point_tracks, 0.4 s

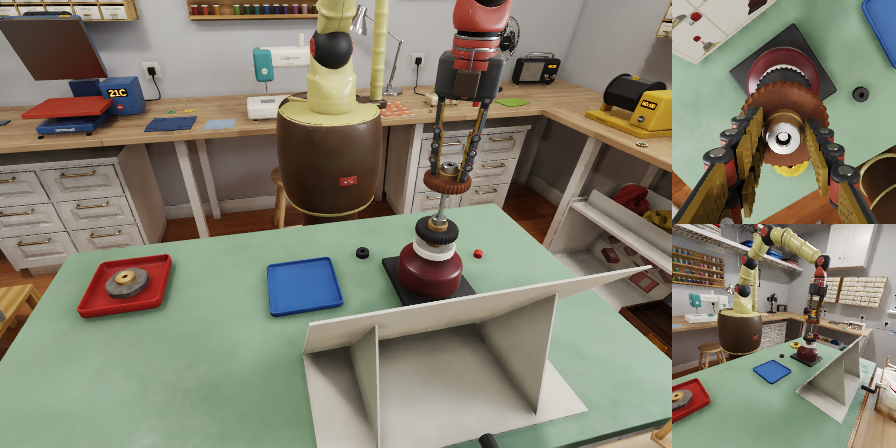R 202 -105 616, 0 82 57, -94 -20 29, 35. Base. Camera 547, 0 -82 -57
0: (463.6, 94.0, 0.548)
1: (465.3, 166.4, 0.608)
2: (433.4, 161.6, 0.624)
base: (0.000, 0.000, 0.000)

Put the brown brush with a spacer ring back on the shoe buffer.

0: (458.5, 119.7, 0.571)
1: (458.0, 186.5, 0.633)
2: (432.3, 182.2, 0.646)
